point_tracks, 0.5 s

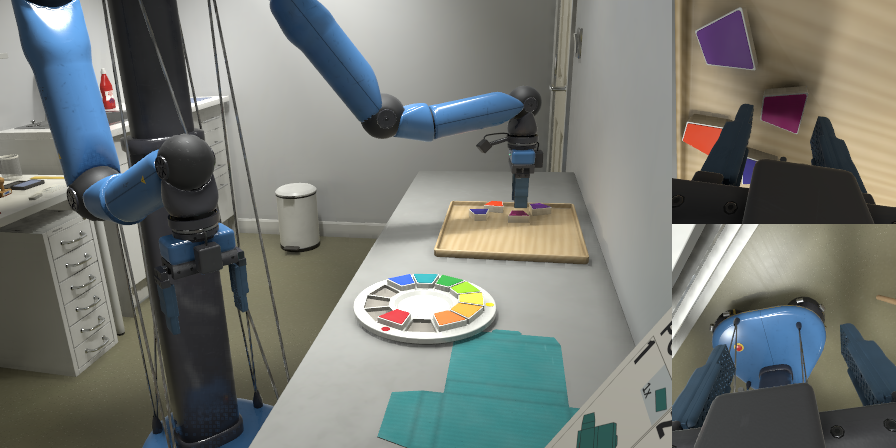R -187 128 855, 6 94 32, -83 23 -51, 94. L 431 -59 1379, 6 94 32, -19 33 -93, 52. Camera 474, -6 -94 -32
0: (195.5, 233.8, 0.816)
1: (242.5, 299.6, 0.884)
2: (168.8, 323.5, 0.826)
10: (520.8, 147.6, 1.340)
11: (520.0, 202.6, 1.345)
12: (517.0, 193.7, 1.412)

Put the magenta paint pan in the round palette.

0: (195.4, 234.1, 0.816)
1: (242.4, 299.9, 0.884)
2: (168.6, 323.7, 0.826)
10: (520.8, 150.4, 1.344)
11: (520.1, 205.2, 1.349)
12: (517.0, 196.2, 1.416)
